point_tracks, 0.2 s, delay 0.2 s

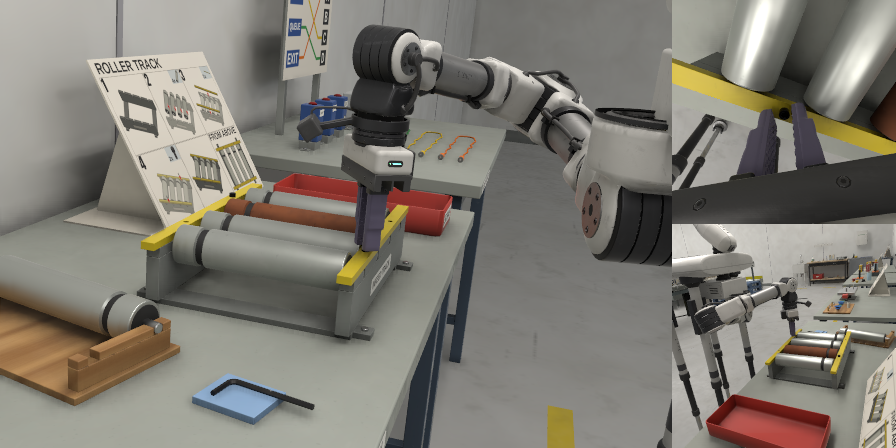R 39 17 968, -9 96 27, -33 -29 90, 16. Base. Camera 377, 9 -96 -27
0: (376.9, 141.7, 0.935)
1: (371.9, 241.4, 0.952)
2: (361.2, 232.6, 0.984)
base: (0.000, 0.000, 0.000)

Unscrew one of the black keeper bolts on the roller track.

0: (376.4, 146.2, 0.937)
1: (371.4, 245.6, 0.953)
2: (360.7, 236.7, 0.985)
